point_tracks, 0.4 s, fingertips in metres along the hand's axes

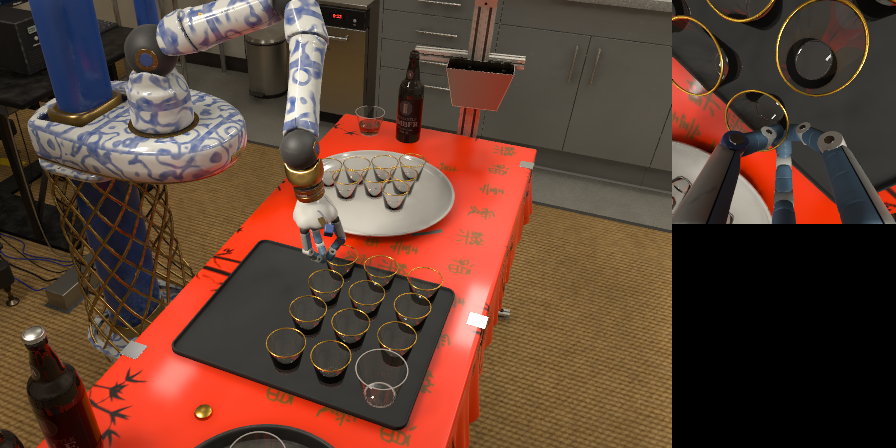R -23 65 1292, 18 82 54, -97 6 24, 1, tips 0 -9 146, 7 4 145, -7 4 146. Base. Camera 865, 1 -81 -58
0: (312.5, 206.5, 1.227)
1: (328.7, 253.6, 1.289)
2: (319.1, 254.1, 1.294)
3 thumb: (0.000, -0.009, 0.146)
4 index: (0.007, 0.004, 0.145)
5 middle: (-0.007, 0.004, 0.146)
base: (0.000, 0.000, 0.000)

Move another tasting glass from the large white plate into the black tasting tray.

0: (312.4, 206.9, 1.226)
1: (329.4, 253.7, 1.289)
2: (318.5, 254.2, 1.295)
3 thumb: (0.000, -0.010, 0.146)
4 index: (0.008, 0.005, 0.146)
5 middle: (-0.009, 0.005, 0.146)
